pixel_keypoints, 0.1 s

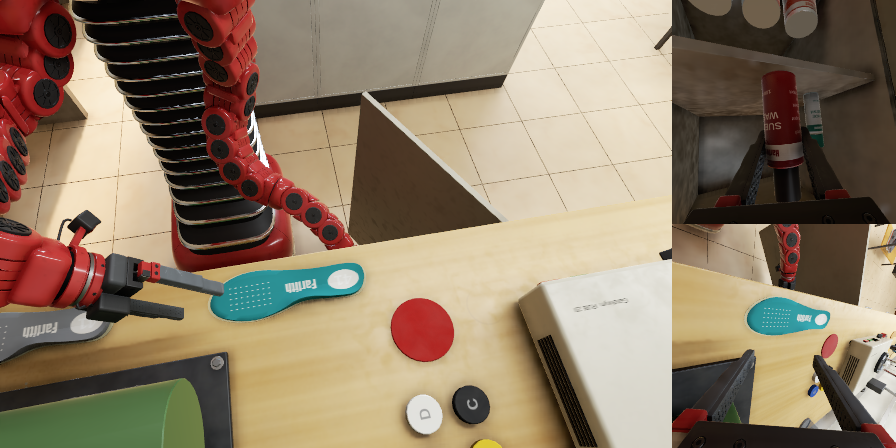R -201 109 570, 60 31 73, 77 -47 -43, 80. L 115 214 1011, 54 84 1, 80 -52 29, 40. Camera 1579, 2 -46 -89

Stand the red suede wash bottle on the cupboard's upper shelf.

R272588500337633500381592501 L523605484557658482540676486
